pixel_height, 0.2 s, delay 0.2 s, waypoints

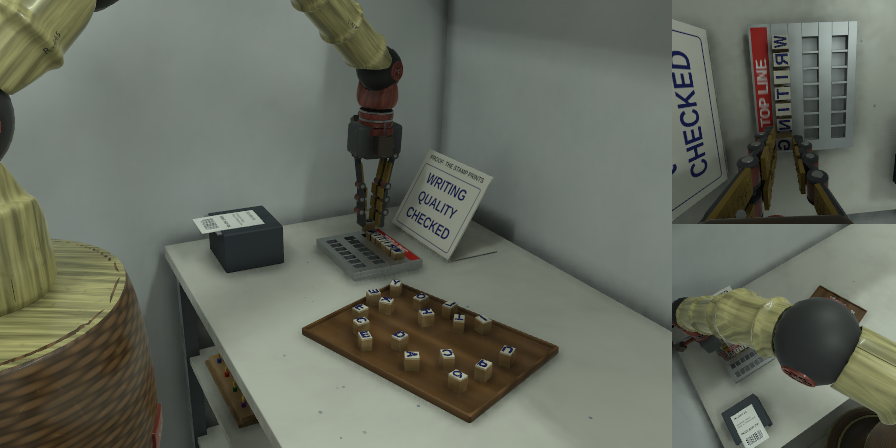R 62 472 1236, -5 100 -3, -91 -6 -41, 19. Base. Camera 531, 0 37 93, 100 0 0

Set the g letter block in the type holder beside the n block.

R368219049500500500490 B501501500
